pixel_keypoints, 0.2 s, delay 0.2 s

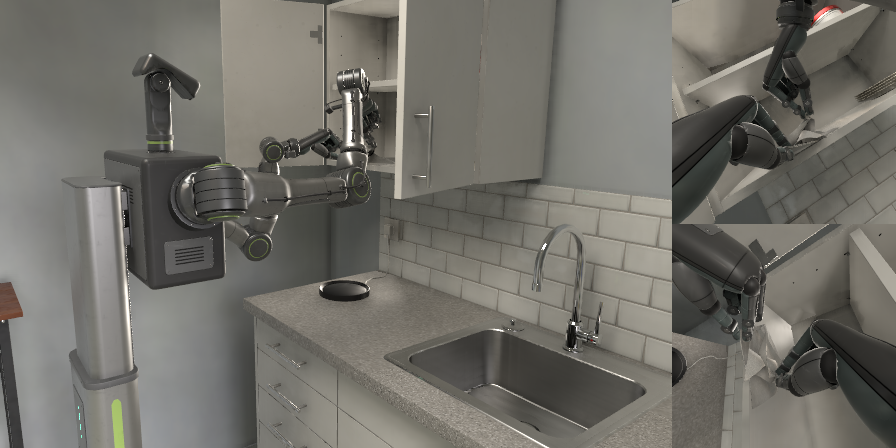R 115 -265 1743, 43 84 34, -7 -35 94, 0, tips 14 46 149, 21 59 149, 8 53 75, -12 51 66, -26 49 60. L 31 -226 1784, 80 50 33, -52 85 -2, 0, tips 18 -48 149, 19 -64 150, 8 -54 75, -12 -51 67, -26 -49 60. Camera 1530, 0 -98 -20

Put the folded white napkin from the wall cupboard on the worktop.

R533323449538380461539377460t507533487i506471486m500500500r500500500l501500500 L478364496505401492508394492t504467485i507532485m500501501r500500500l501501500
